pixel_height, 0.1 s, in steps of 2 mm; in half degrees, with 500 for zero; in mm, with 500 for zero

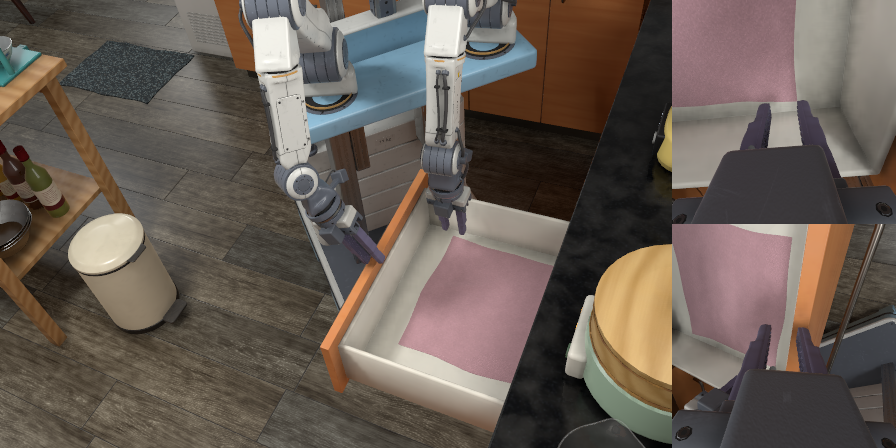R -96 1024 831, 43 90 -6, -82 42 40, 26. L 75 1112 963, 8 99 14, -89 0 46, 26. Camera 1889, -12 74 67, 99 16 0

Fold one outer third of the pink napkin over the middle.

R392279428504504522500 L450233374501500500500
